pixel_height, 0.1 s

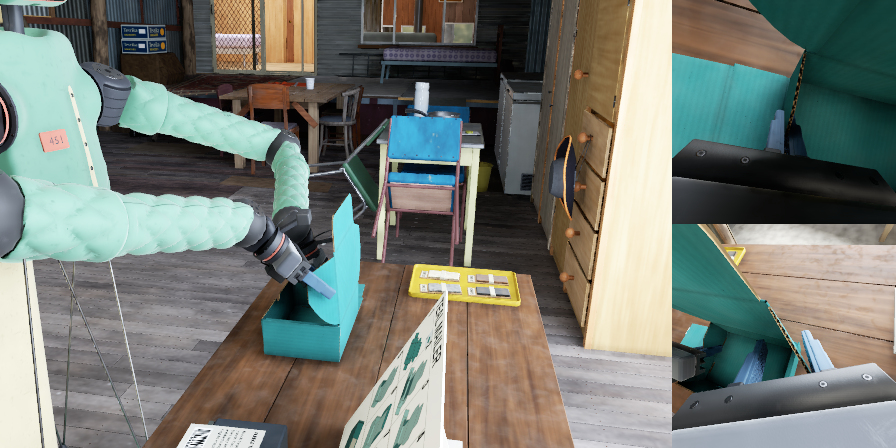R -17 483 1124, 71 67 22, 28 2 -96, 49. L -3 627 1357, 46 88 -9, -18 -1 -98, 3. Base. Camera 646, 0 30 95, 100 -1 0

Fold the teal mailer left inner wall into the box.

R311278164500500500521 L330306009501500497498 B500500500
